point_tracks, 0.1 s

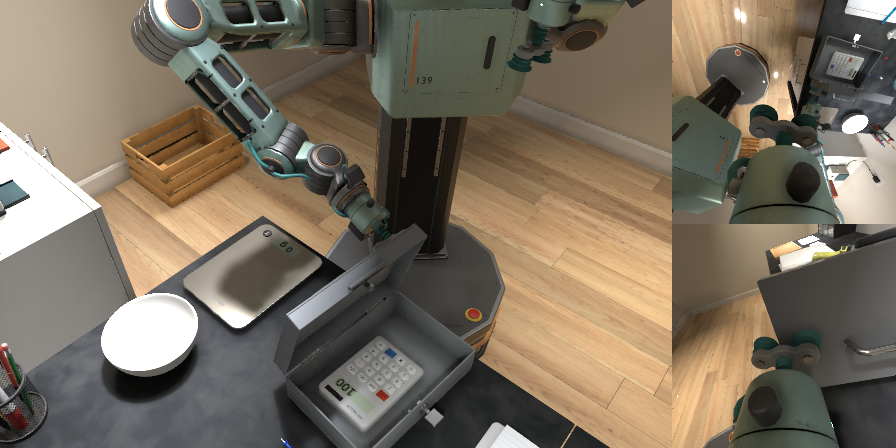R 103 43 891, 65 71 -27, -73 47 -49, 0. L 261 -219 751, -12 72 69, -75 39 -54, 40. Camera 794, 0 -73 -68
0: (350.5, 197.3, 0.923)
1: (403.5, 246.8, 0.896)
2: (395.1, 253.0, 0.886)
10: (564.0, -30.9, 0.668)
11: (515.9, 66.2, 0.735)
12: (540.8, 55.7, 0.767)

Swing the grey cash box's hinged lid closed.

0: (361.3, 196.6, 0.897)
1: (410.9, 253.1, 0.889)
2: (402.6, 259.4, 0.879)
10: (564.7, -31.0, 0.668)
11: (516.4, 66.1, 0.734)
12: (541.3, 55.7, 0.767)
